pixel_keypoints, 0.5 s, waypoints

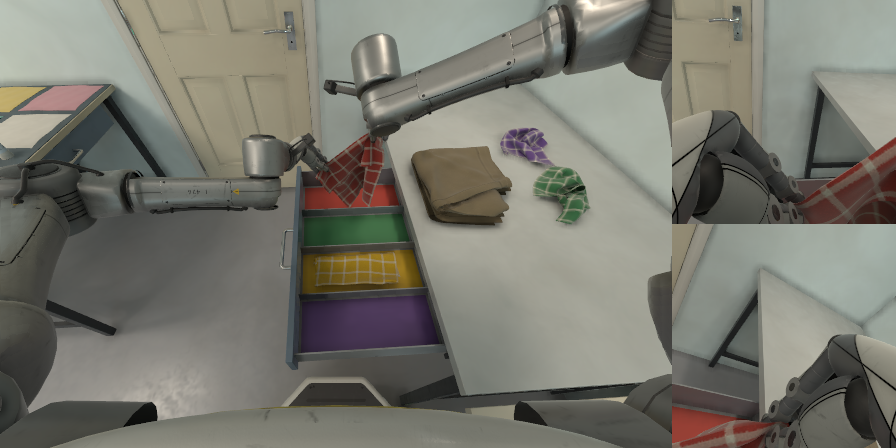R 99 -227 640, 5 57 82, 36 -78 52, 0, tips 17 43 134, 27 54 136, 6 54 137, -12 51 131. L -34 -163 696, 60 32 73, 24 80 -55, 0, tips 17 -42 135, 25 -54 136, 6 -53 136, -11 -51 132. Base. Head 0 52. Camera 1376, 0 -62 -79

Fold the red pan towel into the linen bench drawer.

R547305510539376514540368513t502522491i495487494m500491495r500501500 L456363478485410489483402489t503478491i497512495m500507496r500500500 B500500500
